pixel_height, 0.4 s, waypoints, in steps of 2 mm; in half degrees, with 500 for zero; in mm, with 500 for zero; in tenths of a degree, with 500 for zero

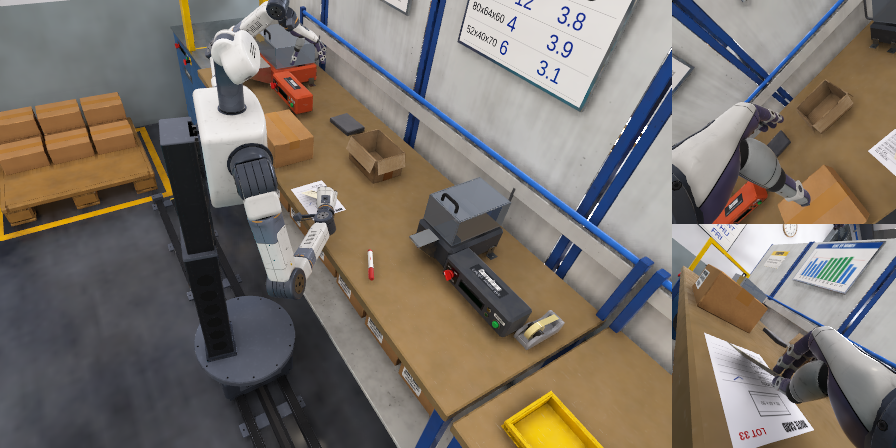R 20 1150 1352, 1 71 71, 1 -71 71, 0, tips 15 37 124, 21 52 125, 4 52 125, -13 50 121, -28 50 109. L -60 708 1618, 0 100 0, -95 0 -31, 96, tips 15 12 123, 21 -106 124, 4 -106 125, -13 -107 122, -28 -104 102. Base. Camera 2055, 4 69 72, 100 -6 0

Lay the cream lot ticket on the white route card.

R321202442500500500514t500494500i500509500m500508501r500511500l500512500 L307060673 B500500500
